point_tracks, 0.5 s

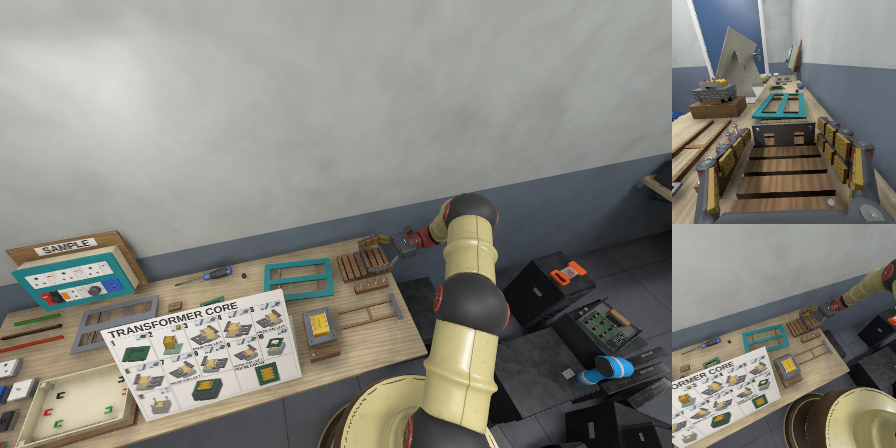R 112 124 1031, -95 31 -3, -26 -73 64, 104. Base. Camera 1675, 0 -66 -75
0: (396.1, 246.3, 1.034)
1: (371.1, 270.6, 0.991)
2: (360.1, 243.6, 1.070)
base: (0.000, 0.000, 0.000)

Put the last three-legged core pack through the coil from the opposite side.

0: (396.5, 248.3, 1.043)
1: (371.7, 271.0, 0.993)
2: (360.6, 244.0, 1.071)
